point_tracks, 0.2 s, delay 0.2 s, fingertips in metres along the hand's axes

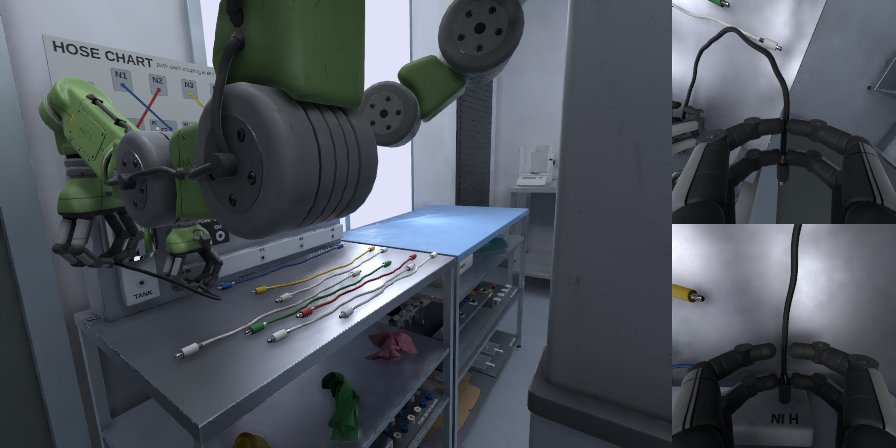R -327 149 791, 9 98 20, -63 21 -75, 11, tips 19 -15 130, 18 12 130, -18 14 130, -18 -14 130. L -385 71 566, 5 98 18, -34 19 -92, 1, tips 18 9 131, 18 -8 131, -18 -9 130, -18 9 130. Base. Camera 1163, -5 -98 -18
0: (187.1, 237.1, 0.768)
1: (202.1, 284.3, 0.803)
2: (189.6, 288.9, 0.780)
3 thumb: (0.019, -0.015, 0.130)
4 index: (0.018, 0.012, 0.130)
5 middle: (-0.018, 0.014, 0.130)
6 ring: (-0.018, -0.014, 0.130)
10: (93.1, 194.1, 0.544)
11: (99.9, 267.3, 0.556)
12: (111.9, 263.5, 0.575)
13 thumb: (0.018, 0.009, 0.131)
14 index: (0.018, -0.008, 0.131)
15 middle: (-0.018, -0.009, 0.130)
16 ring: (-0.018, 0.009, 0.130)
base: (0.000, 0.000, 0.000)

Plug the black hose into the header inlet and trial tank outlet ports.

0: (192.5, 225.2, 0.757)
1: (210.4, 272.6, 0.797)
2: (191.9, 278.9, 0.764)
3 thumb: (0.019, -0.021, 0.131)
4 index: (0.018, 0.020, 0.131)
5 middle: (-0.018, 0.021, 0.131)
6 ring: (-0.018, -0.021, 0.130)
10: (94.5, 194.1, 0.546)
11: (101.1, 267.1, 0.557)
12: (112.9, 263.5, 0.576)
13 thumb: (0.018, 0.003, 0.127)
14 index: (0.018, 0.003, 0.125)
15 middle: (-0.018, 0.000, 0.125)
16 ring: (-0.018, 0.001, 0.125)
